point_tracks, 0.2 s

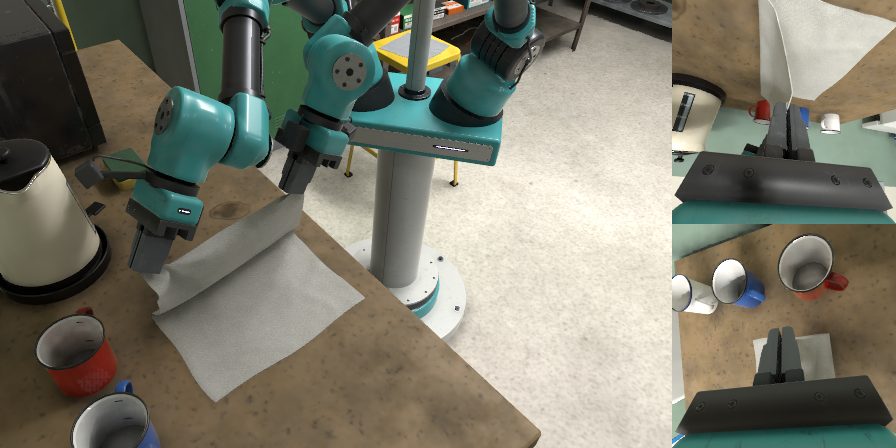R -250 50 710, -35 93 10, -66 -32 68, 2. L -66 -61 831, -39 87 30, 69 49 -54, 2. Camera 679, 0 -74 -68
0: (173.9, 174.9, 0.698)
1: (148.7, 263.8, 0.703)
2: (141.7, 257.7, 0.717)
10: (322.1, 110.5, 0.795)
11: (297.0, 186.4, 0.825)
12: (287.8, 180.0, 0.837)

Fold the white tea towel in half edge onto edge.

0: (189.1, 201.6, 0.703)
1: (163.8, 289.8, 0.707)
2: (157.2, 284.0, 0.721)
10: (335.1, 134.5, 0.799)
11: (309.1, 208.9, 0.829)
12: (300.6, 202.8, 0.840)
